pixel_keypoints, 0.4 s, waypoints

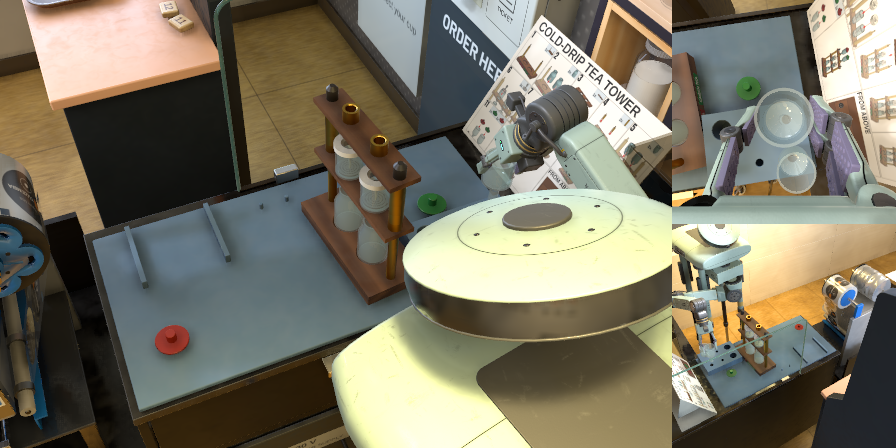R 300 -110 1348, -12 22 97, 97 -18 16, 56. Base. Camera 1111, 0 -67 -74

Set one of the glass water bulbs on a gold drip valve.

R663307401615359404651342411 B500500500
